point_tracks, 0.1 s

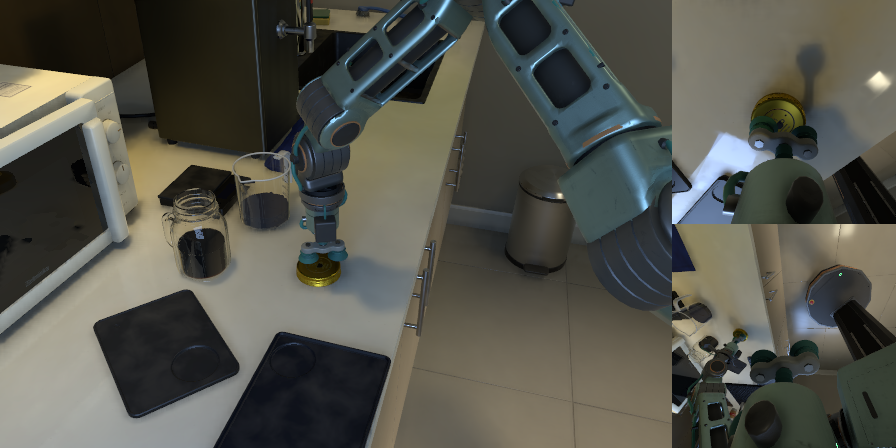R 305 -269 891, -20 89 42, 98 22 0, 40. L -21 53 965, 0 83 56, 99 -8 11, 0. Camera 627, 0 -82 -57
0: (567.4, -42.1, 0.841)
1: (518.9, 39.3, 0.891)
2: (557.8, 48.0, 0.891)
10: (320.9, 192.2, 0.898)
11: (328.3, 254.9, 0.966)
12: (316.1, 256.0, 0.964)

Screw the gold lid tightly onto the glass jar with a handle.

0: (568.2, -42.3, 0.840)
1: (519.6, 39.1, 0.890)
2: (558.6, 47.9, 0.890)
10: (322.0, 197.7, 0.904)
11: (329.0, 259.5, 0.973)
12: (316.9, 260.5, 0.970)
